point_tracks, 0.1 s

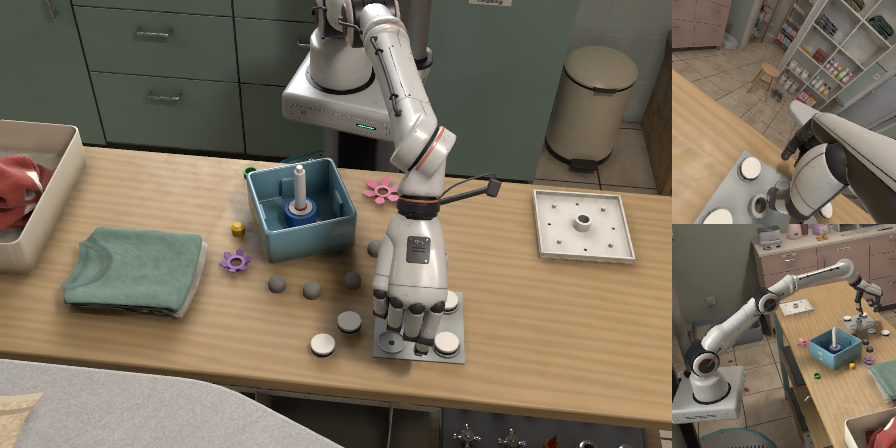R 134 164 1275, -2 69 72, -8 72 -69, 33, tips 21 29 176, 22 105 178, 9 62 105, -14 57 94, -30 55 84. Camera 1087, 1 -70 -72
0: (426.6, 277.2, 1.189)
1: (419.3, 312.5, 1.293)
2: (418.9, 339.3, 1.257)
3: (0.021, 0.029, 0.176)
4: (0.022, 0.105, 0.178)
5: (0.009, 0.062, 0.105)
6: (-0.014, 0.057, 0.094)
7: (-0.030, 0.055, 0.084)

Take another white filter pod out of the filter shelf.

0: (454.4, 277.8, 1.190)
1: (445.0, 313.1, 1.295)
2: (445.4, 339.9, 1.258)
3: (0.021, 0.028, 0.176)
4: (0.021, 0.104, 0.178)
5: (0.009, 0.062, 0.106)
